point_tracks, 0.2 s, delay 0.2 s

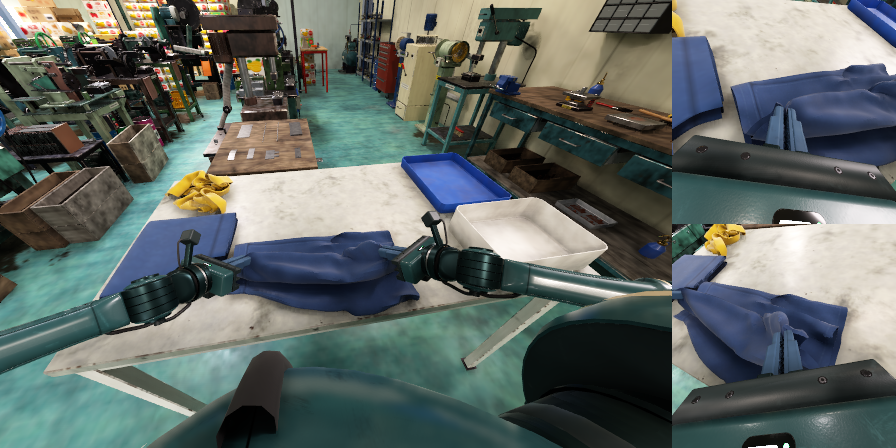R 120 67 543, -54 -4 84, 77 -43 48, 3. L -228 91 552, 31 -13 94, 93 24 -27, 4. Base. Head -15 42. Camera 509, 0 -74 -67
0: (428.9, 259.2, 0.442)
1: (381.5, 253.0, 0.537)
2: (387.8, 248.3, 0.548)
10: (199.6, 277.3, 0.439)
11: (246.4, 261.3, 0.549)
12: (238.3, 258.5, 0.555)
base: (0.000, 0.000, 0.000)
head: (-0.262, 0.734)

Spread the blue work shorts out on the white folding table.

0: (430.5, 265.7, 0.448)
1: (382.3, 259.1, 0.541)
2: (388.1, 254.2, 0.552)
10: (198.8, 281.7, 0.442)
11: (246.1, 265.0, 0.551)
12: (239.7, 262.4, 0.557)
